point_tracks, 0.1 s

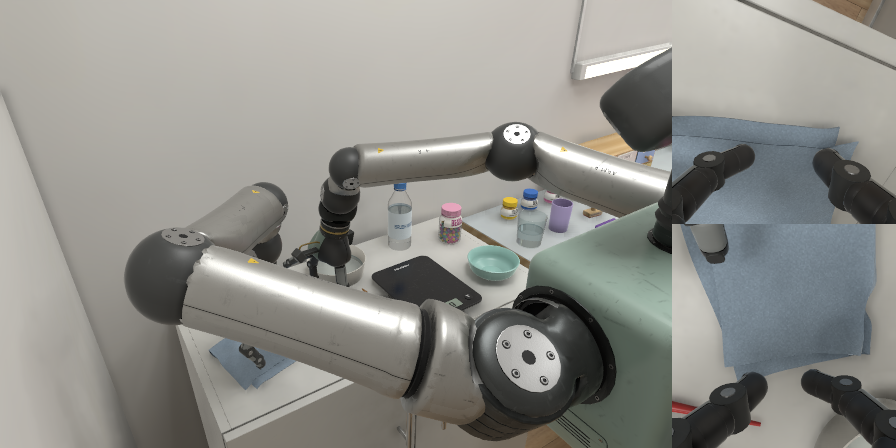R -25 140 1065, -14 85 51, -68 -46 57, 21, tips 0 -20 145, 23 102 129, 0 19 146, -23 102 129. L -121 242 927, 3 88 47, -69 36 -62, 36, tips 0 28 145, 23 -103 129, 0 -26 147, -23 -102 129. Camera 1510, -5 -87 -49
0: (331.0, 241.8, 1.004)
1: (329.6, 292.9, 1.054)
2: (317.0, 282.9, 1.077)
3: (0.000, -0.020, 0.145)
4: (0.023, 0.102, 0.129)
5: (0.000, 0.019, 0.146)
6: (-0.023, 0.102, 0.129)
10: (264.6, 299.8, 0.871)
11: (259.2, 359.3, 0.910)
12: (282.3, 343.7, 0.945)
13: (0.000, 0.028, 0.145)
14: (0.023, -0.103, 0.129)
15: (0.000, -0.026, 0.147)
16: (-0.023, -0.102, 0.129)

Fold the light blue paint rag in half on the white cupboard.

0: (336.8, 249.4, 0.993)
1: (337.6, 299.5, 1.047)
2: (324.4, 289.7, 1.069)
4: (0.023, 0.103, 0.129)
5: (0.000, 0.018, 0.146)
6: (-0.023, 0.103, 0.129)
10: (267.1, 299.5, 0.874)
11: (260.9, 358.8, 0.913)
12: (284.3, 343.5, 0.948)
13: (0.000, 0.027, 0.145)
15: (0.000, -0.027, 0.147)
